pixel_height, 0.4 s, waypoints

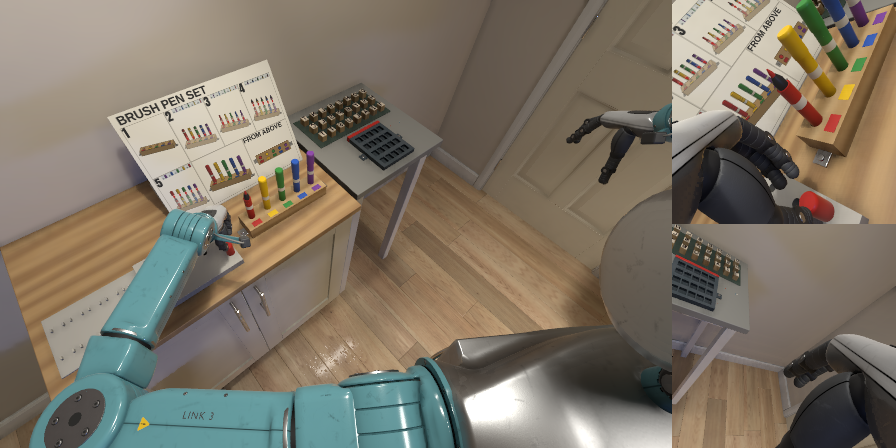R 557 441 492, 0 100 0, -10 0 99, 96, tips 15 -12 123, 21 106 124, 4 106 125. L -226 658 397, 0 100 1, 18 1 -98, 27, tips 15 -26 124, 24 -68 125, 6 -68 125. Base. Camera 742, 5 82 56, 100 -6 0

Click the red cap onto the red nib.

R588156302 L226243063499500500501t500500500i500500500 B500500500
